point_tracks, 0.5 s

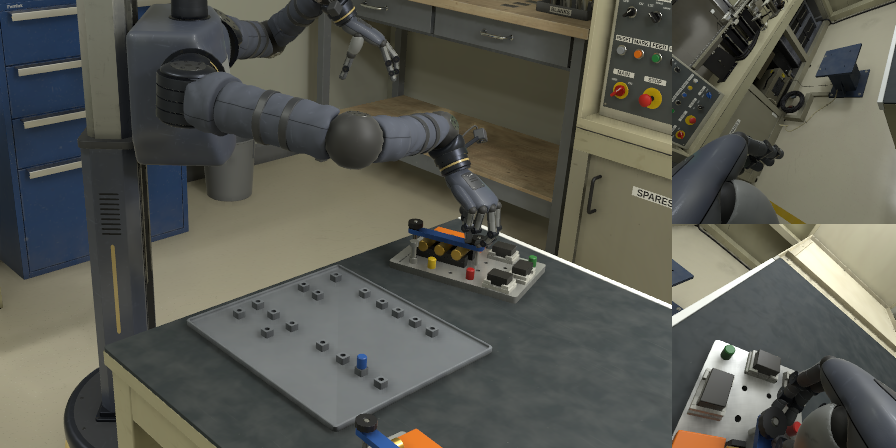R 273 29 1754, -2 92 40, 66 32 -68, 14, tips 8 31 123, 23 63 125, 6 57 123, -10 43 56, -22 42 51. L 75 -346 2132, -3 91 41, -100 -2 -3, 96, tips 15 12 123, 21 -106 124, 4 -106 125, -12 -107 122, -28 -104 102. Base. Camera 802, 3 -91 -41
0: (482.5, 179.7, 1.706)
1: (470.3, 235.2, 1.766)
2: (483.9, 241.1, 1.743)
3: (0.008, 0.031, 0.123)
4: (0.023, 0.063, 0.125)
5: (0.006, 0.057, 0.123)
6: (-0.010, 0.043, 0.056)
7: (-0.022, 0.042, 0.051)
10: (369.7, 22.8, 2.083)
11: (342.5, 73.8, 2.130)
12: (392.1, 75.0, 2.134)
13: (0.015, 0.012, 0.123)
14: (0.021, -0.106, 0.124)
15: (0.004, -0.106, 0.125)
16: (-0.012, -0.107, 0.122)
17: (-0.028, -0.104, 0.102)
base: (0.000, 0.000, 0.000)

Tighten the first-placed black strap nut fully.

0: (483.9, 178.8, 1.709)
1: (475.1, 234.9, 1.766)
2: (482.3, 238.8, 1.751)
3: (0.018, 0.062, 0.111)
4: (0.021, 0.045, 0.119)
5: (0.006, 0.046, 0.119)
7: (-0.021, 0.041, 0.051)
10: (370.1, 23.1, 2.084)
11: (342.9, 74.0, 2.131)
12: (392.5, 75.3, 2.135)
